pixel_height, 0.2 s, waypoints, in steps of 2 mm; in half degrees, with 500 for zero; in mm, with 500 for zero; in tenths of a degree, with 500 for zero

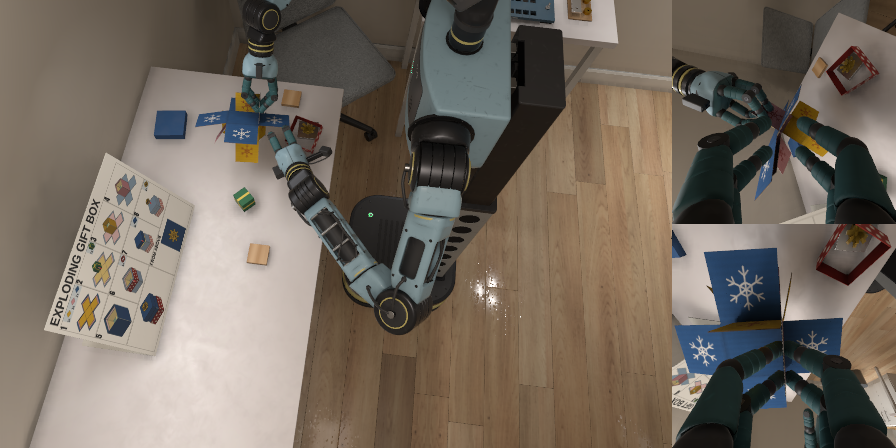R -169 1074 747, -10 87 -48, 99 10 -2, 0, tips 19 -6 129, 19 5 130, -19 7 130, -19 -4 130. L -107 1062 639, -33 40 86, 28 91 -31, 25, tips 18 21 131, 19 -21 131, -19 -21 131, -19 21 131. Base. Camera 2118, 2 93 37, 100 -2 0

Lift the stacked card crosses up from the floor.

R256103523506487497500t500518490i500470479m500472481r501528480 L282135528493503518501t500501500i500499500m500500500r500501500 B500500500
